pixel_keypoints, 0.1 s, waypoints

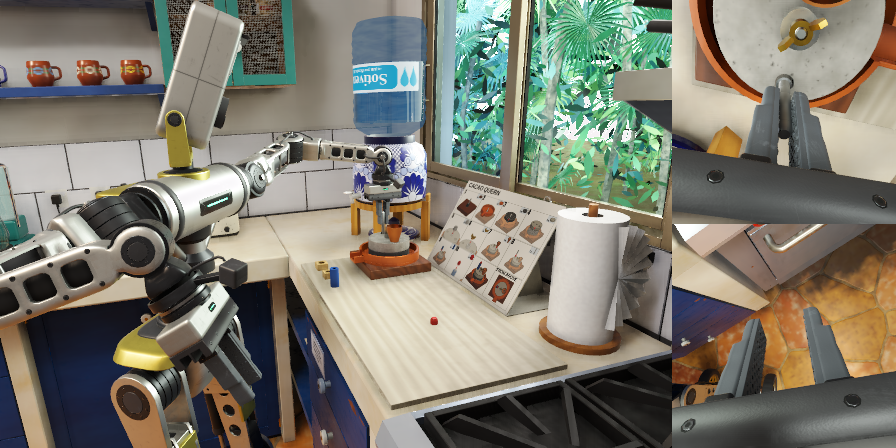R -111 198 556, 53 82 20, -5 26 -96, 31. L 153 -13 1450, 4 96 27, -95 11 -28, 9. Base. Camera 531, -4 -96 -27

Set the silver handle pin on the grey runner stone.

R353623499415718500405754500 L545441501542496502549495500 B500500500
